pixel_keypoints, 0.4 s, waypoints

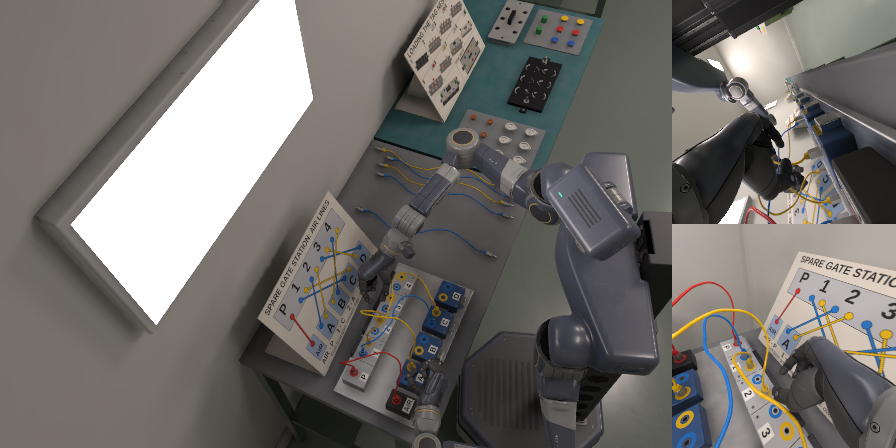R 110 204 1672, 13 90 41, -98 17 -6, 9, tips 15 30 124, 15 64 125, 7 44 74, -10 40 66, -21 39 60. L 212 364 1580, -46 -54 71, -84 53 -14, 8, tips 17 -30 107, 18 -64 108, 7 -44 74, -10 -40 66, -21 -39 59. Base. Camera 1633, -11 -55 -83

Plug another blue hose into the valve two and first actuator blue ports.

R528531468535581483528585481t500500500i500499500m500500500l499500500 L619708494582691500591679507t500500500i500500500m500500500r500500500l500500500 B500500500
